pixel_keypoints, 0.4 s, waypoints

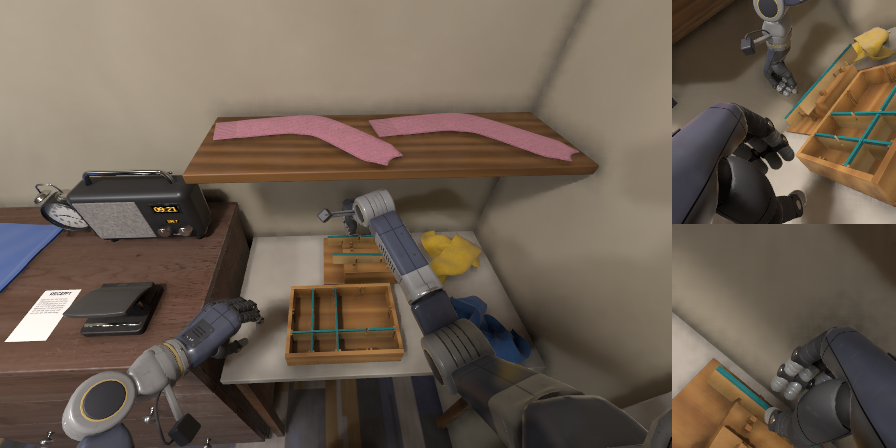R 39 12 810, -3 63 78, -18 -77 62, 15, tips 14 32 125, 21 62 125, 4 62 125, -13 62 122, -28 64 110. L -170 211 551, 27 36 89, -50 84 -19, 29, tips 15 -25 124, 21 -69 125, 4 -69 125, -12 -70 122, -28 -72 109. Base. Head -3 44. Camera 1473, 0 -71 -70

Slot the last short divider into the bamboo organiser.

R516466533513513534511503526t500500500i500500500m499500500r500500500l500500500 L372657500405678499421640501t500500500i500500500m500500500r500500500l500500500 B500500500
